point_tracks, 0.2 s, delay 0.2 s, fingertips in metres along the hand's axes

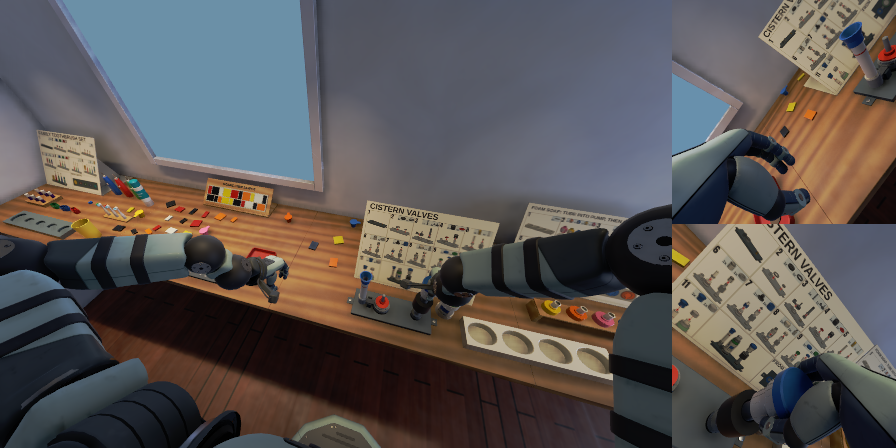R 265 188 634, 0 71 70, 46 -62 63, 29, tips 10 17 103, 18 59 105, 3 57 105, -11 52 102. L -162 163 637, 0 72 70, -36 65 -67, 28, tips 13 -19 105, 20 -59 105, 5 -60 105, -8 -34 55. Base. Head 16 44. Camera 753, 0 -72 -70
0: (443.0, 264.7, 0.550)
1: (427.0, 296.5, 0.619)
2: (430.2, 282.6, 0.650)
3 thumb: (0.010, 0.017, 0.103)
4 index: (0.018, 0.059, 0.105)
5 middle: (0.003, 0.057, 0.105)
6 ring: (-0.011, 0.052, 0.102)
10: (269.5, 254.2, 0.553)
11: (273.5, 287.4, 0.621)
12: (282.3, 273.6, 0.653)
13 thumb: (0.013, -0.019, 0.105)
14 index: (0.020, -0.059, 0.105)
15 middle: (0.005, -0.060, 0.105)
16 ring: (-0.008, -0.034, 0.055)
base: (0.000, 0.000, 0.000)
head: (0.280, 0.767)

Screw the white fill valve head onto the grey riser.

0: (442.6, 264.7, 0.550)
1: (427.1, 294.3, 0.623)
2: (429.6, 284.7, 0.644)
3 thumb: (0.017, 0.037, 0.099)
4 index: (0.017, 0.042, 0.100)
5 middle: (0.003, 0.049, 0.102)
10: (269.1, 254.2, 0.553)
11: (273.2, 287.5, 0.621)
12: (282.0, 273.7, 0.653)
13 thumb: (0.012, -0.019, 0.105)
